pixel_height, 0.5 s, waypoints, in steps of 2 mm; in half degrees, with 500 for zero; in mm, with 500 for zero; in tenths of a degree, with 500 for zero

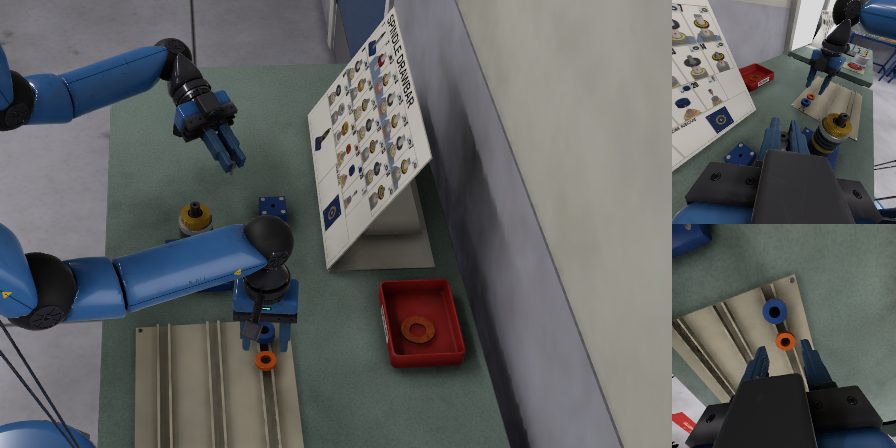R -30 1250 964, 0 100 0, 100 0 -1, 47. L -101 1156 1270, 54 34 -77, -82 0 -57, 14. Base. Camera 2175, 5 71 70, 100 -6 0

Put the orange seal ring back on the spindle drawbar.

R265351449500483500500 L232159510500500500486 B500500500
